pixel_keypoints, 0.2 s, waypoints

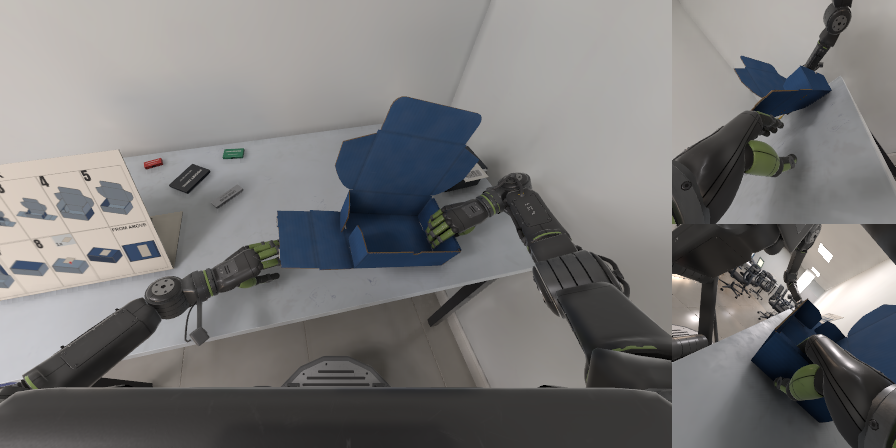R 271 50 690, -44 61 66, -81 4 -58, 3, tips 15 40 125, 20 59 125, 4 57 125, -13 55 121, -27 53 108. L -145 116 629, 55 17 81, -66 69 30, 54, tips 19 -37 125, 21 -106 124, 4 -107 125, -13 -107 122, -28 -104 102. Base. Head 0 55. Camera 1417, 0 -57 -82

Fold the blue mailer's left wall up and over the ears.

R633484494601526495598527503t504536481i499475488m500491496r500497499l501499499 L400568504432585505452554501t500500500i500500501m500501500r500500500l500500500 B500500500
